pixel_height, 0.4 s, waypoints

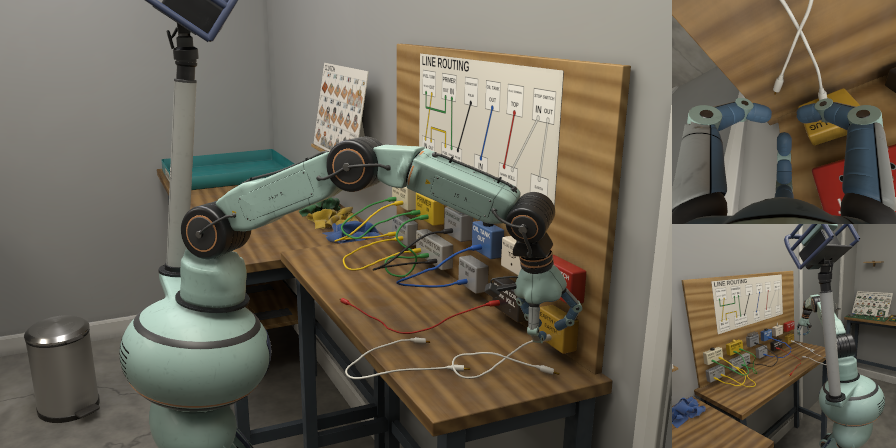R 395 620 1265, 21 97 13, 53 -23 82, 32, tips 0 -24 133, 21 12 132, -21 12 132. Base. Camera 714, -1 29 96, 100 2 0

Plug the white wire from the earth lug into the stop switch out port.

R552332090488475499501t500500501i501500500m500501500 B500500500
